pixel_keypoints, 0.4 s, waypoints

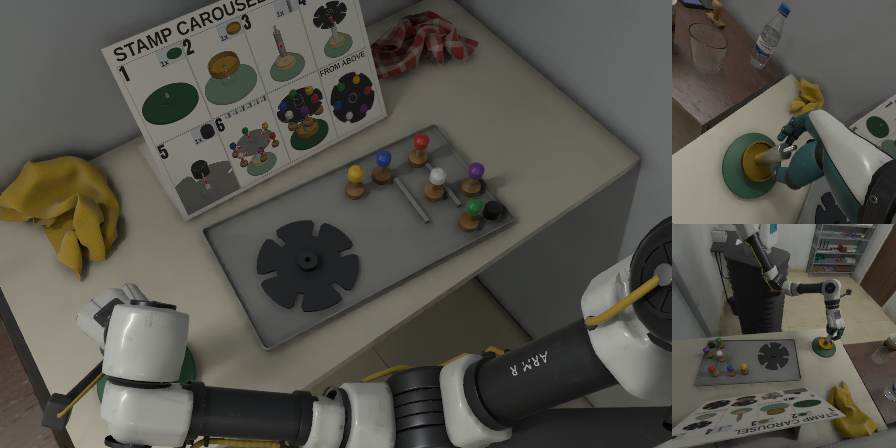R -270 162 787, -1 52 85, -74 -58 34, 37, tips 15 21 124, 24 73 126, 6 73 125, -10 40 61, -21 39 56. Base. Camera 885, 2 -52 -85

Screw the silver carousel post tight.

R261630500315680517266691484t500499500i499500500m500500500r500499504l500500503 B500500500
